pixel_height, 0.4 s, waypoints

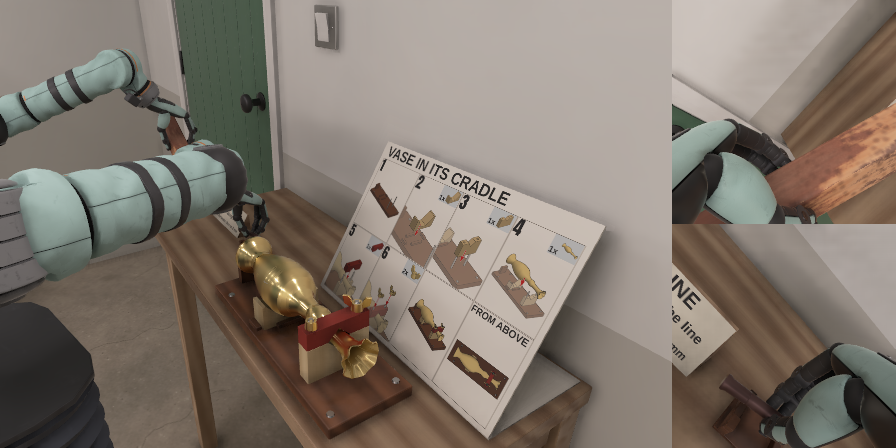R -186 475 950, 0 100 0, 83 0 55, 6, tips 12 30 105, 17 48 106, 4 49 105. L -367 329 1111, 0 100 0, -83 0 -55, 31, tips 12 -17 105, 18 -61 105, 3 -62 105. Base. Camera 522, 0 44 90, 100 0 0

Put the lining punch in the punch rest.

R250230046500500500494t501512496i500492497m500495498 L178143194500500500485t503470490i499519495m500510497 B500500500
